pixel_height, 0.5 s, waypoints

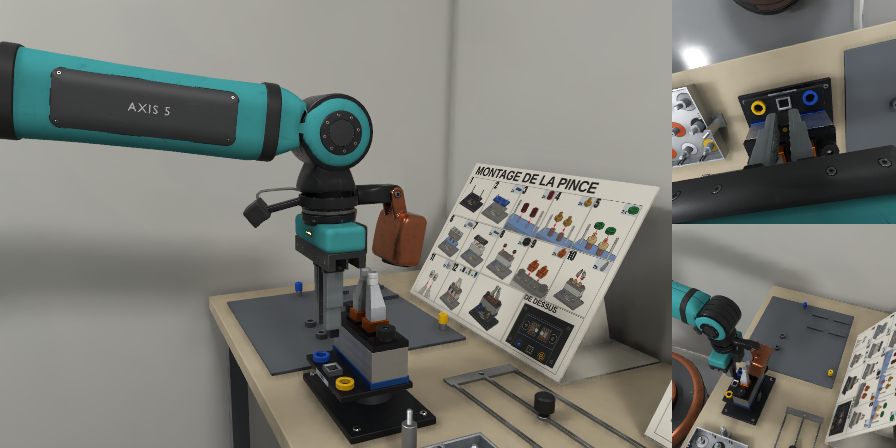R -11 242 636, -1 100 0, -39 0 92, 13. Camera 364, 0 19 98, 100 1 0

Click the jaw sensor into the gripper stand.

R328340090500501500487
